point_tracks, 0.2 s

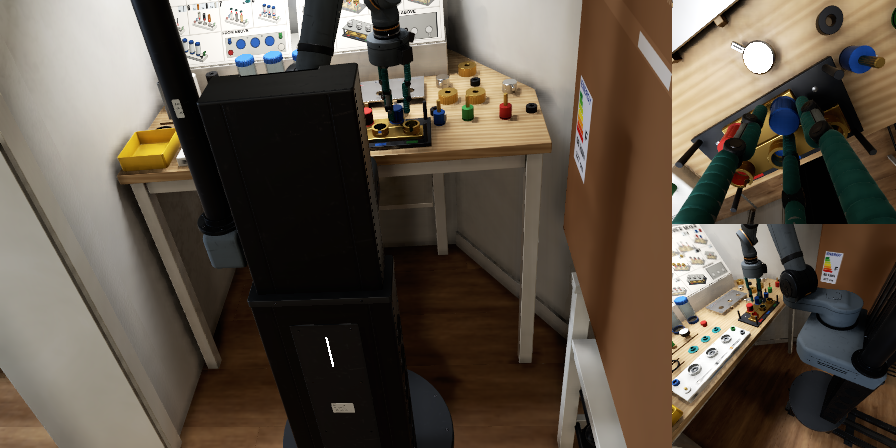R 151 -291 1599, 15 78 60, 98 -18 -2, 43. Base. Camera 1632, -15 -78 -60
0: (389.4, 64.7, 1.526)
1: (382.0, 110.9, 1.599)
2: (406.3, 106.5, 1.598)
base: (0.000, 0.000, 0.000)

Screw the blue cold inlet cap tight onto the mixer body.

0: (389.6, 64.3, 1.526)
1: (384.5, 113.0, 1.587)
2: (404.0, 103.8, 1.610)
